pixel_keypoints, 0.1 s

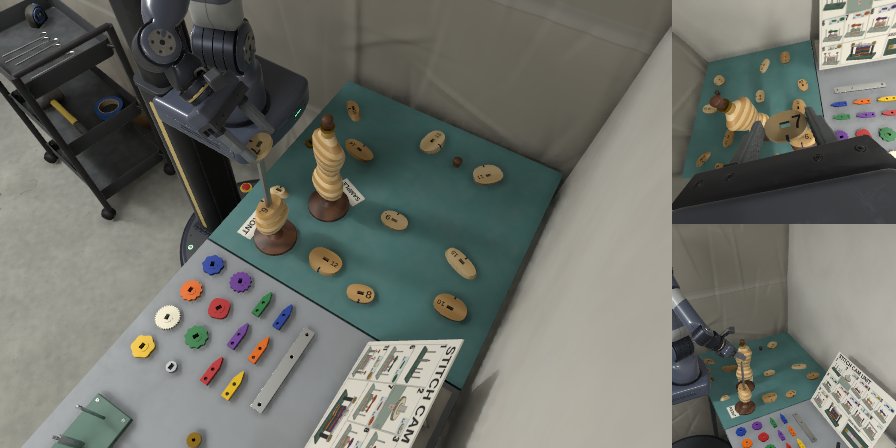R -142 -150 869, 65 60 47, -38 79 -49, 61. Base. Camera 986, 1 -53 -85

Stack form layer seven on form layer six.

R372308509431365499408405504 B500500500
